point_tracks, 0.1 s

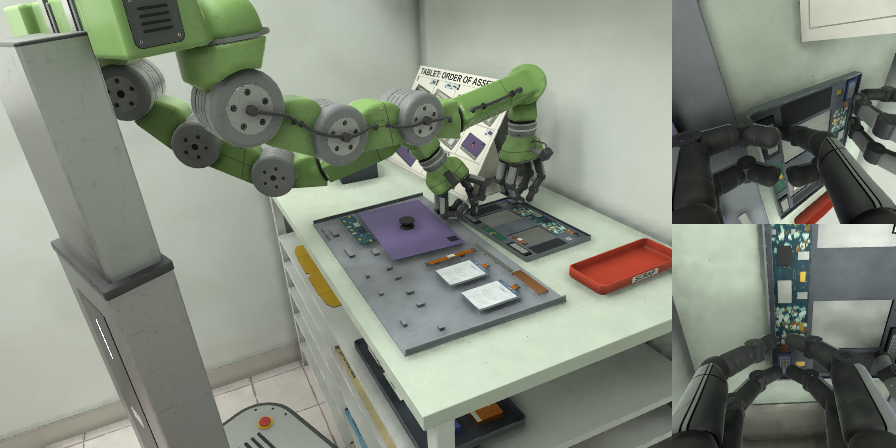R 430 -68 1152, 13 89 45, -92 27 -27, 6, tips 19 -13 146, 18 9 145, -18 9 146, -18 -10 146. L 316 -29 1136, 63 70 34, 76 -64 -11, 0, tips 0 0 147, 18 -11 108, -18 -11 108, -18 11 109. Base. Camera 540, -12 -89 -45
0: (520.3, 145.1, 1.098)
1: (522.8, 192.6, 1.155)
2: (513.6, 195.5, 1.148)
3: (0.019, -0.013, 0.146)
4: (0.018, 0.009, 0.145)
5: (-0.018, 0.009, 0.146)
6: (-0.018, -0.010, 0.146)
10: (443.0, 172.3, 1.095)
11: (475.3, 207.5, 1.135)
12: (468.4, 213.0, 1.137)
13: (0.000, 0.000, 0.147)
14: (0.018, -0.011, 0.108)
15: (-0.018, -0.011, 0.108)
16: (-0.018, 0.011, 0.109)
base: (0.000, 0.000, 0.000)

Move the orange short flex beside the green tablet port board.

0: (520.2, 145.3, 1.101)
1: (522.7, 192.7, 1.158)
2: (513.5, 195.5, 1.151)
3: (0.019, -0.012, 0.146)
4: (0.018, 0.008, 0.145)
5: (-0.018, 0.008, 0.146)
6: (-0.018, -0.008, 0.146)
10: (443.0, 179.1, 1.103)
11: (473.9, 214.8, 1.143)
12: (467.0, 220.1, 1.145)
13: (0.004, -0.005, 0.145)
14: (0.018, -0.012, 0.108)
